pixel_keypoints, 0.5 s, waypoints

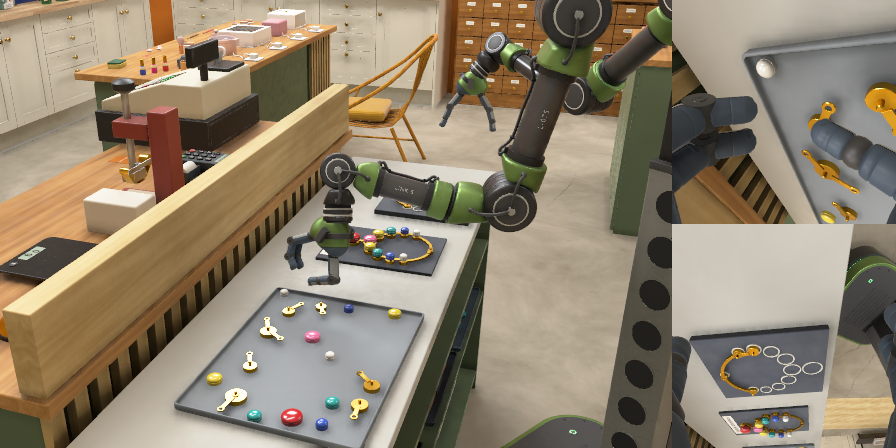R 391 -296 2173, -8 98 17, 95 13 -30, 126, tips 0 -75 146, 12 74 147, -12 74 147. L -71 109 1530, -54 75 38, 63 66 -40, 32, tips 0 25 129, 12 -24 130, -12 -24 130. Base. Camera 1608, 0 -91 -41

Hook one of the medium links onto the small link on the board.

R634289500 L455537472459625468446608481t500500500i500500500m500500500 B500500500
